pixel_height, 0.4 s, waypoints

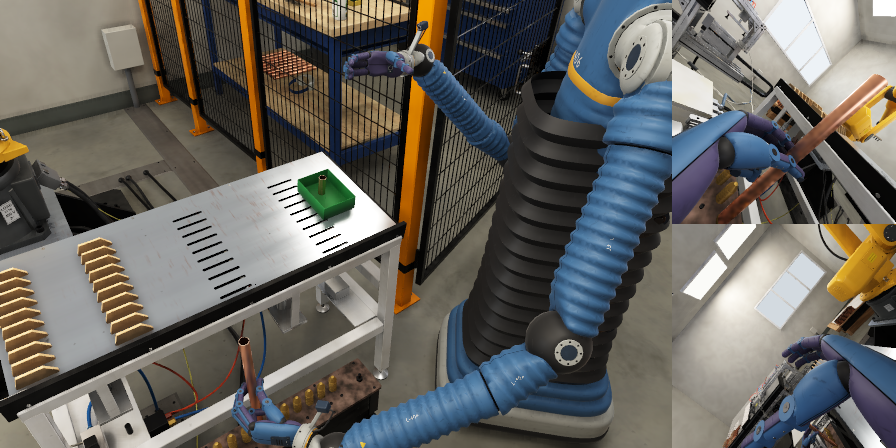R 102 453 1172, -10 -16 -98, -99 -4 11, 116, tips 15 -27 139, 23 111 142, 6 111 142, -11 111 137. L -183 975 666, -44 0 90, 90 0 44, 19, tips 14 -26 145, 24 -60 142, 6 -59 143, -9 -34 59. Camera 1151, 0 62 79, 100 0 0

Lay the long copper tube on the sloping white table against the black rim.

R379067699500500500500 L252375215500500500485t502485499i499508497m500510495r500500499
